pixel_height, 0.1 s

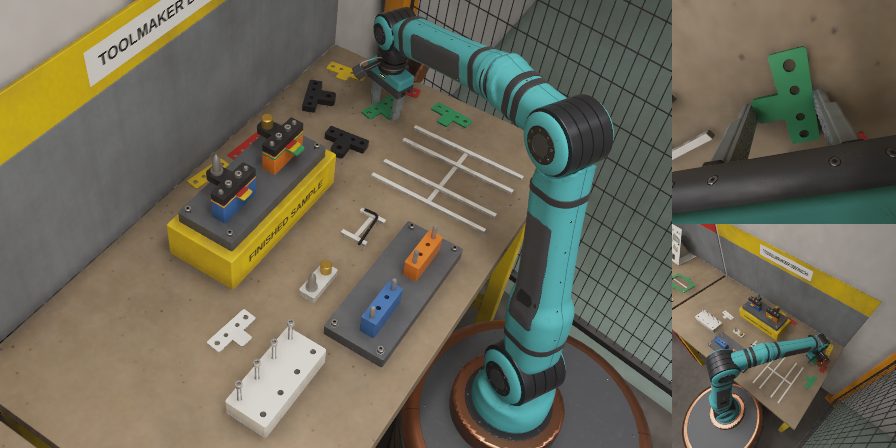R 202 1280 1482, 0 100 0, -64 0 77, 59. Camera 1292, 5 76 65, 100 -7 0

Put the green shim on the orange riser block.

R385105017500500500490
